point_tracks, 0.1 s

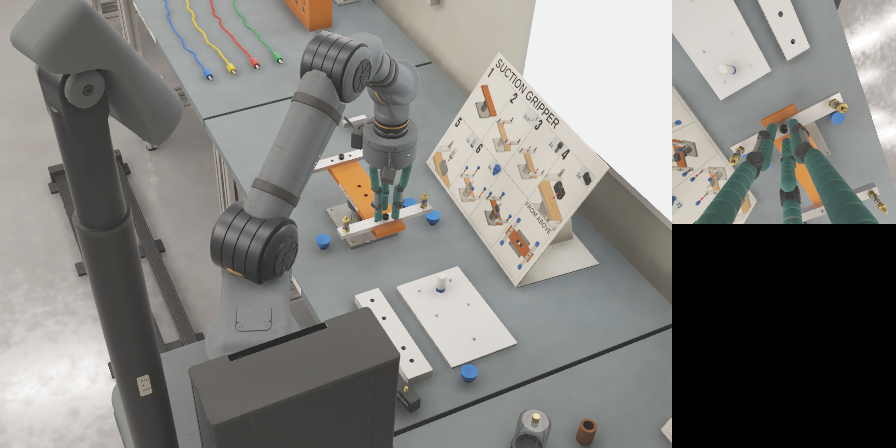R 98 -27 1736, 0 73 68, -78 42 -46, 23. Base. Camera 1273, 0 -74 -67
0: (387.8, 161.3, 1.655)
1: (393.3, 204.6, 1.746)
2: (376.7, 213.7, 1.727)
base: (0.000, 0.000, 0.000)

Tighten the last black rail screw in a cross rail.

0: (387.8, 162.1, 1.656)
1: (390.9, 203.9, 1.751)
2: (379.0, 215.9, 1.725)
